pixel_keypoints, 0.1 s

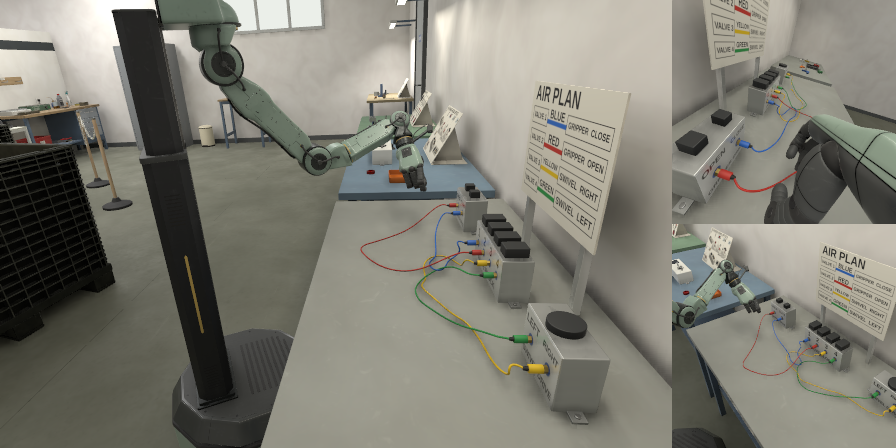R 309 -122 1365, 39 88 29, -21 39 -90, 27, tips 22 24 129, 22 88 131, 8 52 89, -13 49 79. Base. Camera 1343, -5 -92 -38

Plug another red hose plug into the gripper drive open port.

done
